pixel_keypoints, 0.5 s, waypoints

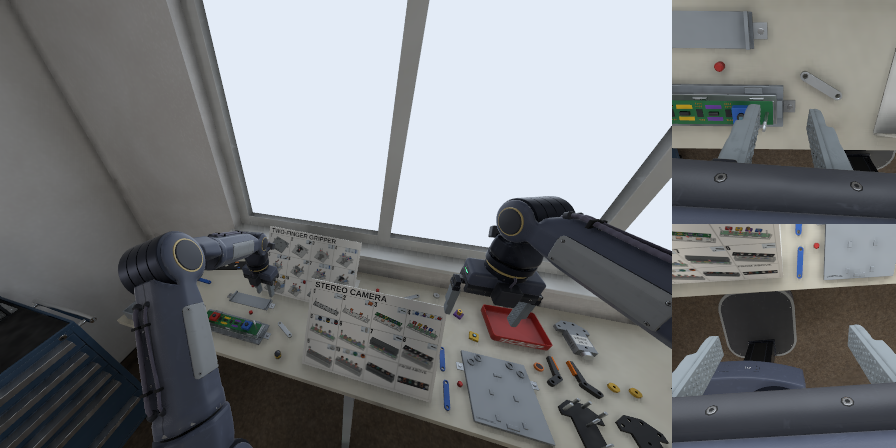R 292 180 455, 0 84 55, 97 13 -20, 110. L -255 244 812, 0 83 56, 94 19 -28, 40. Base. Camera 830, 0 -83 -55

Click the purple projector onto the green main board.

R666567499 L453529502463571498449563504 B500500500
